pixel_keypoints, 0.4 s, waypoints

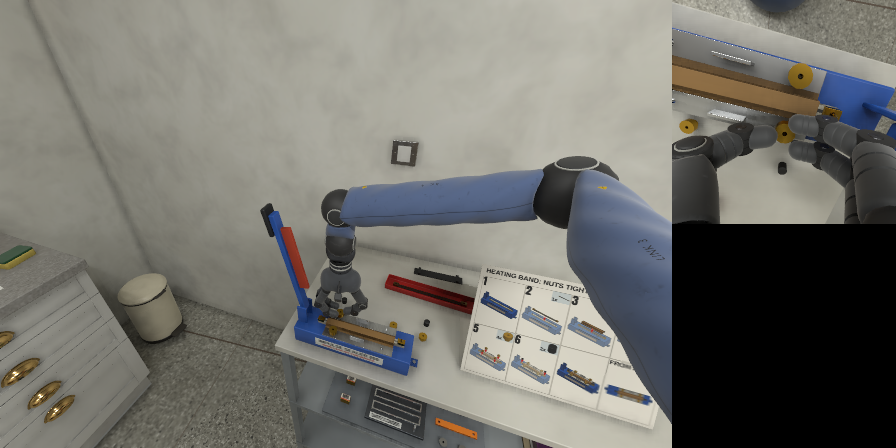R 14 265 848, 1 84 54, -99 -8 14, 11, tips 0 -19 159, 15 14 161, -15 16 160. Camera 765, 0 -84 -54

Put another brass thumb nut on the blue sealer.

R504587500506634495502627506t500508496i500496498m500491496
